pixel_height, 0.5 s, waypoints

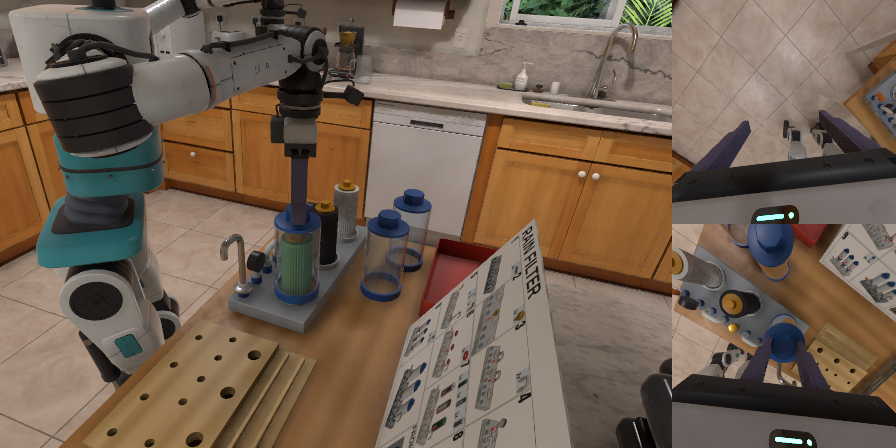R -47 328 658, 0 100 0, 9 0 -100, 43. L -169 241 1296, 0 100 0, 54 0 -84, 128. Base. Camera 536, 3 47 88, 100 -5 0

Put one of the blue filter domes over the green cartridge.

R297210207499625501490 L273085295 B500500500
